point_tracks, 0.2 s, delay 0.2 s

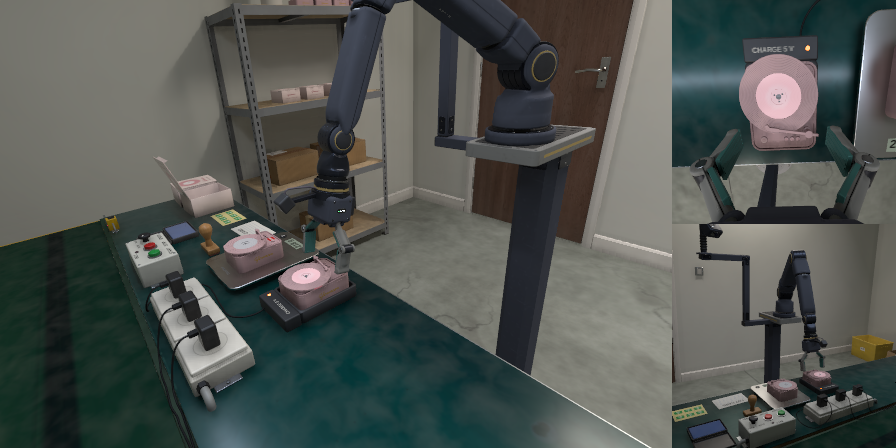R -23 71 679, -10 95 29, -60 -29 75, 96. Camera 407, -8 -91 -41
0: (329.1, 199.1, 0.645)
1: (341.8, 272.9, 0.636)
2: (306.5, 250.3, 0.722)

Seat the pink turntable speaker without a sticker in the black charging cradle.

0: (335.5, 160.5, 0.631)
1: (348.7, 235.4, 0.622)
2: (311.8, 217.0, 0.709)
